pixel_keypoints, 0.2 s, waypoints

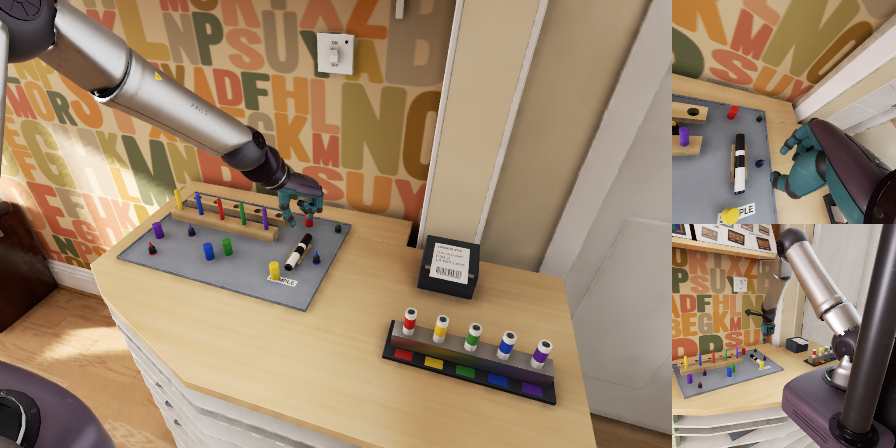R -75 -13 857, 1 80 60, 80 -37 48, 16, tips 15 25 124, 15 68 126, 6 43 74, -9 40 66, -21 39 60. Base. Camera 643, 0 -80 -59

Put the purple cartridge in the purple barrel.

R441402547440477543452468544t500500500i500500500m500500500r499500500l500500500 B500500500
